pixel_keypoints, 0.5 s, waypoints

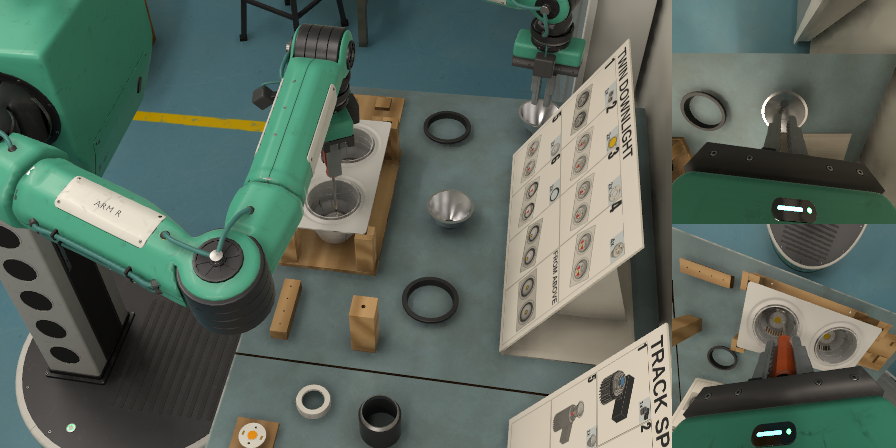R -7 -96 1325, 5 67 74, -30 -70 65, 25. L 362 -223 1503, 6 67 74, 93 23 -28, 9. Base. Camera 1868, -6 -67 -74

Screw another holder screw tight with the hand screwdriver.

R488318500500409508488404491 L712226500713314499694308500 B500500500
